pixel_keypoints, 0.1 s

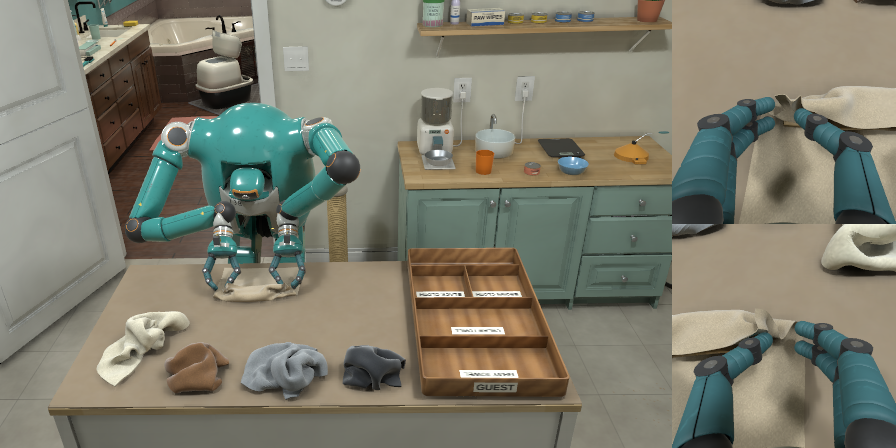R -347 182 1850, 2 93 -36, -100 3 2, 23, tips 0 -21 146, 12 19 147, -12 19 147. L -145 177 1848, 2 93 -36, -100 3 1, 19, tips 0 19 145, 12 -17 147, -12 -17 147. Base. Camera 1878, -3 -87 -48

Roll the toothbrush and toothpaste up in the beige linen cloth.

R385532500393588500374589500t500491500i500506500m500507500 L453530500444587500462586500t500507500i500491500m500491500 B500500500
